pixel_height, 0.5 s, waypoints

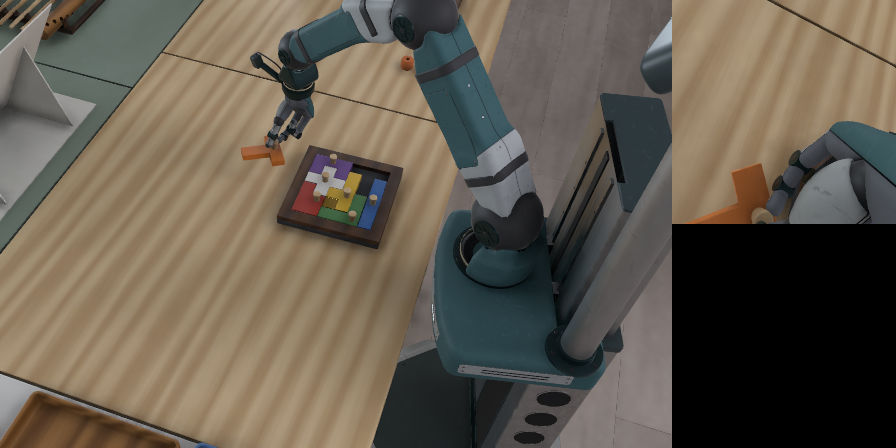R -69 1074 1090, -40 80 -45, 53 60 60, 9, tips 23 16 126, 20 40 113, 5 40 64. Base. Camera 1151, 3 78 63, 100 -4 0

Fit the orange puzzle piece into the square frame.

R332144084504434501491t500511499i499494497m500500500 B500500500
